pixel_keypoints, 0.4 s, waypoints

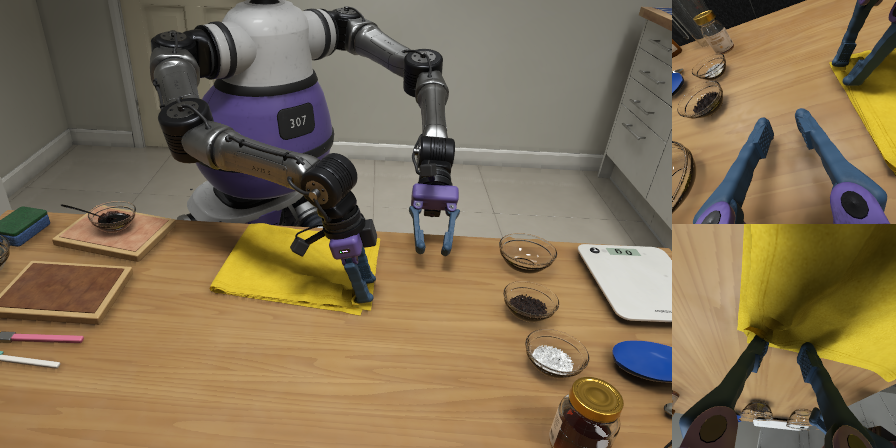R 50 106 941, 29 83 48, 14 -53 84, 37. L 181 40 1002, -10 88 -47, -99 -7 8, 30. Camera 1356, 2 -85 -53

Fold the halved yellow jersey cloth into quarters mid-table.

R508507496525611491529573502 L597450500
